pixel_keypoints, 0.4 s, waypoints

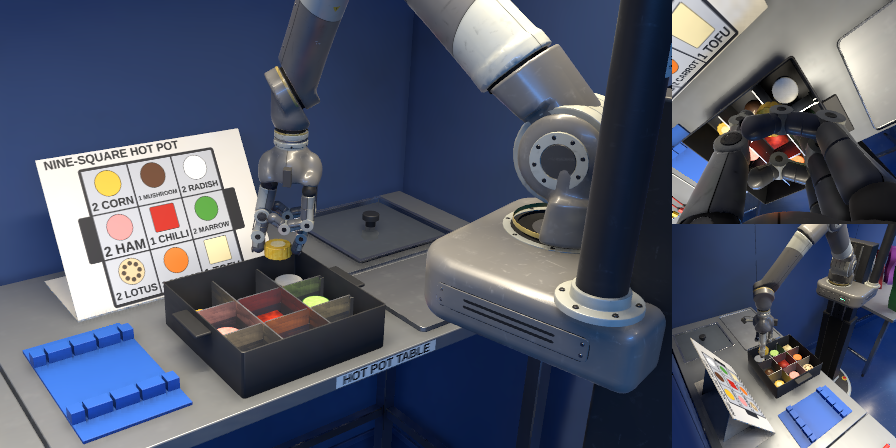R -87 24 1450, -5 92 38, 100 6 -2, 47, tips 0 -55 188, 30 -25 119, 0 15 189, -30 -25 119. Base. Camera 725, 3 -92 -38

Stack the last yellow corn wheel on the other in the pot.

R373461442359555446388560442t500502500i500500500m500495499r500500500
